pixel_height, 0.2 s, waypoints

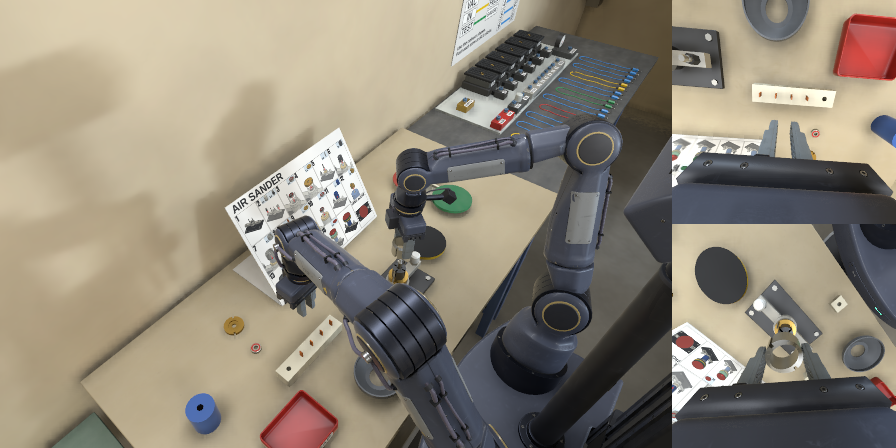R 150 778 685, 1 100 0, 20 0 -98, 49. L -72 818 542, 0 100 0, -64 0 -77, 17. Base. Camera 969, -1 72 70, 100 1 0

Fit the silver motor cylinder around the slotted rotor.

R400251168500500500489 L305306151
